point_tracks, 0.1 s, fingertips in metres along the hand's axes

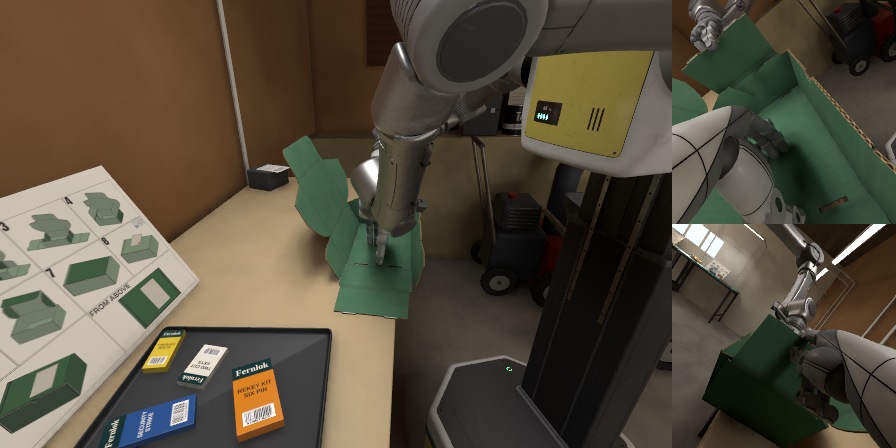R 141 -91 937, -7 99 -9, -20 -11 -97, 0, tips 30 104 101, 28 150 110, 6 37 82, -11 34 77. L 108 63 777, 4 90 44, -12 44 -89, 68, tips 12 -9 134, 25 -93 135, 6 -93 135, -11 -93 132. Camera 1263, -4 -90 -43
0: (385.9, 151.1, 0.948)
1: (383.9, 192.1, 0.947)
2: (383.6, 190.7, 0.927)
3 thumb: (0.030, 0.104, 0.101)
4 index: (0.028, 0.150, 0.110)
5 middle: (0.006, 0.037, 0.082)
6 ring: (-0.011, 0.034, 0.077)
10: (381.6, 203.1, 0.724)
11: (380.3, 259.3, 0.737)
12: (380.1, 240.5, 0.816)
13 thumb: (0.012, -0.009, 0.134)
14 index: (0.025, -0.093, 0.135)
15 middle: (0.006, -0.093, 0.135)
16 ring: (-0.011, -0.093, 0.132)

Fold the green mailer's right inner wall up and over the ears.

0: (385.6, 151.5, 0.940)
1: (383.6, 193.1, 0.947)
2: (383.2, 192.3, 0.928)
3 thumb: (0.031, 0.105, 0.101)
4 index: (0.028, 0.140, 0.119)
10: (381.1, 206.9, 0.728)
11: (380.4, 262.5, 0.741)
12: (380.0, 244.5, 0.817)
13 thumb: (0.013, -0.013, 0.134)
15 middle: (0.006, -0.094, 0.137)
16 ring: (-0.011, -0.094, 0.132)
